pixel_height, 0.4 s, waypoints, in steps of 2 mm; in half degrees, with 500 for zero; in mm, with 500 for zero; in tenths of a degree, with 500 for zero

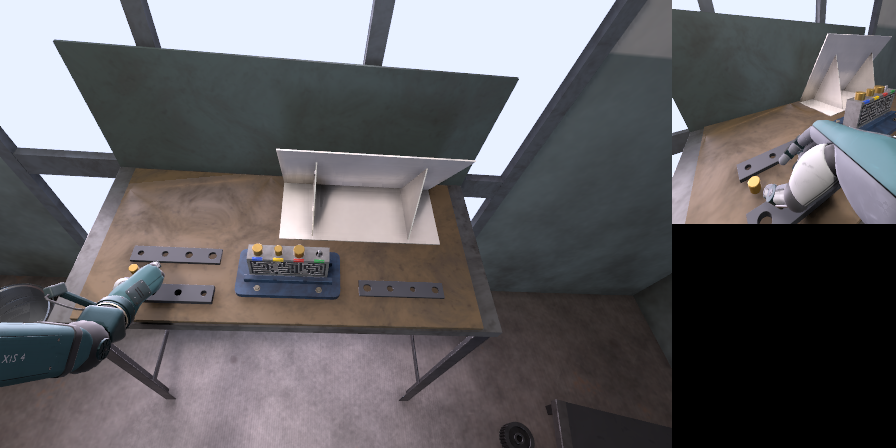R -354 715 365, -47 71 53, 74 0 67, 19, tips 15 23 124, 15 71 125, 6 43 74. Base. Camera 1638, 7 80 59, 100 -9 0

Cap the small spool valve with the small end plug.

R135270451499496501498t500501500i500499500m500501500 B500500500
